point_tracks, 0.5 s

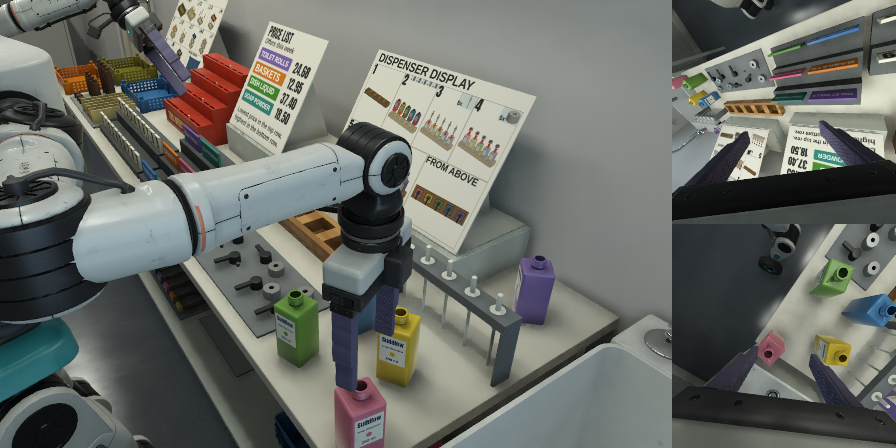R 38 156 667, 1 85 52, 49 -46 74, 94. L -355 -326 1245, 60 78 20, -32 0 95, 128. Base. Camera 1445, 0 -86 -51
0: (368.1, 271.2, 0.604)
1: (343.6, 380.7, 0.624)
2: (385.4, 322.1, 0.709)
10: (146.4, 37.5, 1.221)
11: (179.5, 89.0, 1.315)
12: (183.0, 73.2, 1.175)
base: (0.000, 0.000, 0.000)

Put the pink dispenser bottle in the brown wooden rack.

0: (365.7, 280.7, 0.591)
1: (326.8, 384.3, 0.621)
2: (396.4, 337.3, 0.686)
10: (146.3, 37.4, 1.221)
11: (179.4, 89.0, 1.315)
12: (182.9, 73.1, 1.175)
